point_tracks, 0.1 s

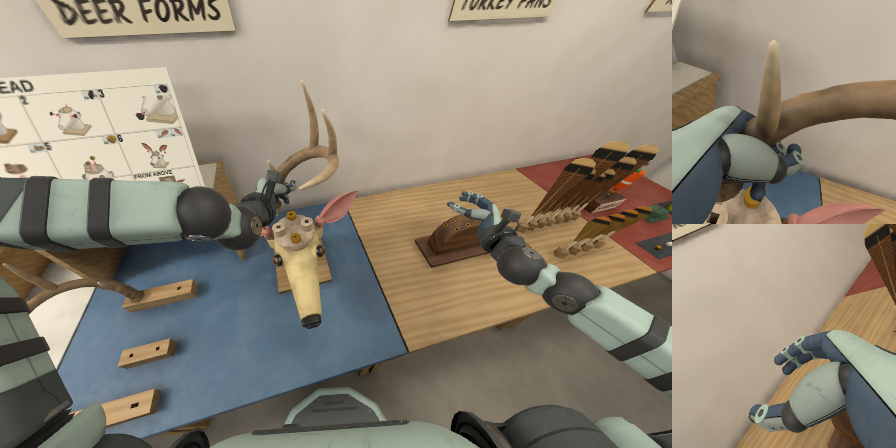R 307 -57 558, -61 -49 62, 79 -38 48, 46, tips 13 10 105, 20 69 106, 5 68 106, -8 34 56. L -97 -86 521, 68 -19 71, 69 50 -53, 0, tips 21 -43 97, 17 -31 63, 3 -26 57, -11 -20 70. Base. Head -3 48. Camera 670, 0 -66 -75
0: (511.0, 223.9, 0.484)
1: (450.9, 204.7, 0.542)
2: (464.9, 195.8, 0.574)
3: (0.013, 0.010, 0.105)
4: (0.020, 0.069, 0.106)
5: (0.005, 0.068, 0.106)
6: (-0.008, 0.034, 0.056)
10: (243.1, 190.5, 0.436)
11: (295.8, 187.9, 0.516)
12: (290.7, 184.4, 0.526)
13: (0.021, -0.043, 0.097)
14: (0.017, -0.031, 0.063)
15: (0.003, -0.026, 0.057)
16: (-0.011, -0.020, 0.070)
base: (0.000, 0.000, 0.000)
head: (-0.054, 0.841)

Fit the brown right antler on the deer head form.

0: (511.1, 223.9, 0.484)
1: (450.9, 204.7, 0.542)
2: (464.9, 195.8, 0.574)
6: (-0.008, 0.034, 0.055)
10: (259.0, 189.1, 0.445)
11: (308.4, 186.8, 0.524)
12: (303.2, 183.4, 0.535)
13: (0.022, -0.045, 0.096)
14: (0.017, -0.030, 0.062)
15: (0.003, -0.026, 0.056)
16: (-0.011, -0.020, 0.069)
